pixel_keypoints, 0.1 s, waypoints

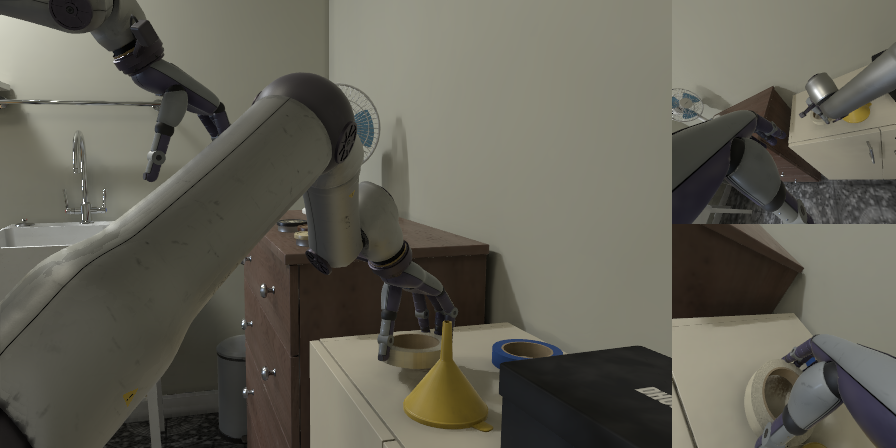R 117 189 952, 1 99 14, 73 -10 68, 105, tips 16 -10 136, 28 111 138, 5 112 138, -17 108 134. L -192 -74 814, 0 99 13, -73 9 -68, 106, tips 17 12 136, 28 -115 137, 6 -116 138, -18 -116 134. Camera 360, 0 -99 -13

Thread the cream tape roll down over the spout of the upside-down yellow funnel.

R575508486552631491595611482t501528504i499485503m500492500r501497500
